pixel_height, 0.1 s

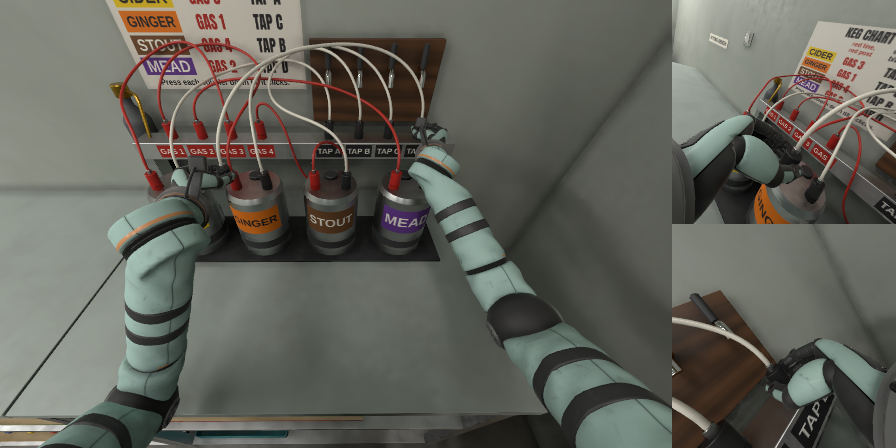R 205 266 609, -39 14 91, 92 -2 40, 11, tips 20 29 103, 21 54 105, 3 53 105. L -201 246 379, 41 32 85, 90 2 -44, 18, tips 13 -24 105, 18 -54 105, 4 -54 105. Base. Head 0 32. Camera 535, 0 70 71, 100 0 0

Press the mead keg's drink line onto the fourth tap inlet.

R418130268500500500489t499528486i497480491m501490495 L222173289500500500485t501486496i500507498m500504498 B500500500 E500500
